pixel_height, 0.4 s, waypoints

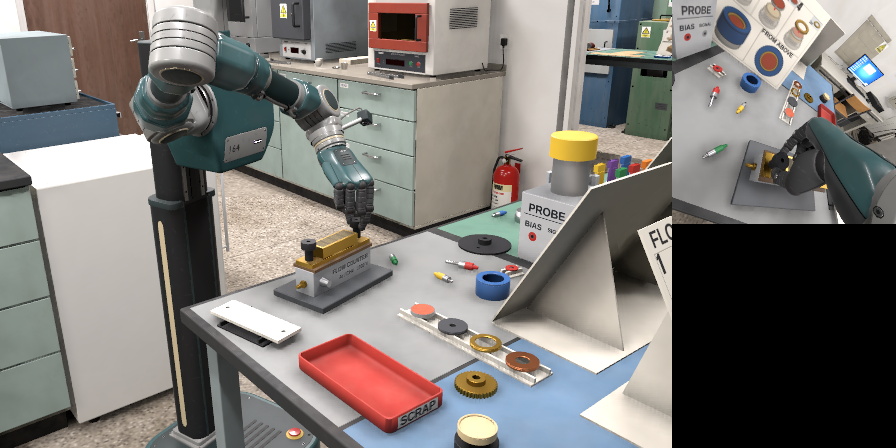R 28 412 1154, 0 100 0, 56 0 -83, 10, tips 16 29 124, 15 66 125, 7 43 72, -9 40 65, -21 39 58. Base. Camera 524, -1 34 94, 100 2 0

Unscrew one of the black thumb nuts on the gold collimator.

R355219112500500500490t497514496i502487497m500500500r500500500l501500499 B500500500
